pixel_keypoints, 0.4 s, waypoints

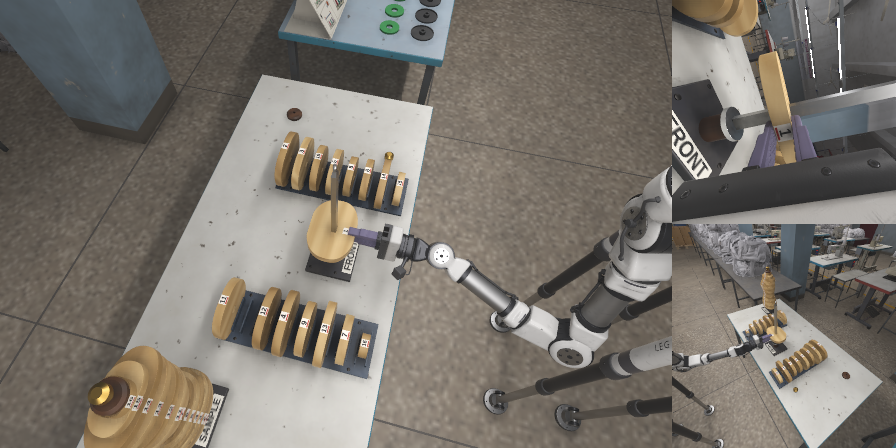R 43 27 1030, -97 -23 11, 1 -48 -88, 21. Base. Camera 1057, 1 -48 -88

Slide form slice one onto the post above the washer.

R558545550514532540515527558 B500500500
